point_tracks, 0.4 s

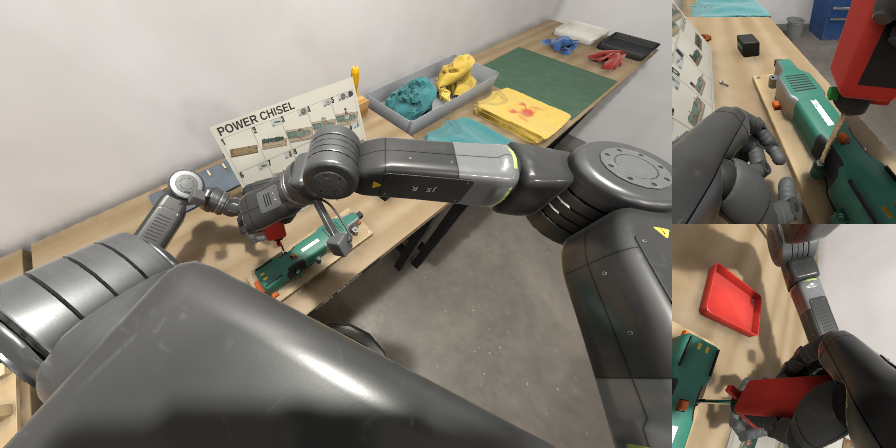R -129 -2 456, -16 16 97, -94 28 -21, 29, tips 14 24 124, 19 68 125, 4 69 125, -13 68 122, -28 63 109. L -174 39 603, 38 86 33, -82 48 -31, 5, tips 17 -32 107, 18 -61 108, 6 -43 74, -10 -41 66, -21 -39 59. Base. Head 26 57. Camera 593, 0 -54 -84
0: (261.7, 208.6, 0.339)
1: (282.8, 218.8, 0.461)
2: (258.2, 225.6, 0.451)
3: (0.014, 0.024, 0.124)
4: (0.019, 0.068, 0.125)
5: (0.004, 0.069, 0.125)
6: (-0.013, 0.068, 0.122)
7: (-0.028, 0.063, 0.109)
10: (246.3, 196.9, 0.563)
11: (265.0, 240.2, 0.599)
12: (273.7, 235.4, 0.607)
13: (0.017, -0.032, 0.107)
14: (0.018, -0.061, 0.108)
15: (0.006, -0.043, 0.074)
16: (-0.010, -0.041, 0.066)
17: (-0.021, -0.039, 0.059)
base: (0.000, 0.000, 0.000)
head: (0.450, 1.000)

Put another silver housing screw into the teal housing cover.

0: (262.3, 209.8, 0.341)
1: (279.7, 220.6, 0.461)
2: (262.4, 225.4, 0.454)
3: (0.015, 0.060, 0.110)
4: (0.020, 0.046, 0.118)
5: (0.005, 0.056, 0.119)
6: (-0.012, 0.065, 0.121)
10: (246.4, 196.9, 0.563)
11: (265.0, 240.2, 0.599)
12: (273.7, 235.4, 0.607)
15: (0.006, -0.044, 0.074)
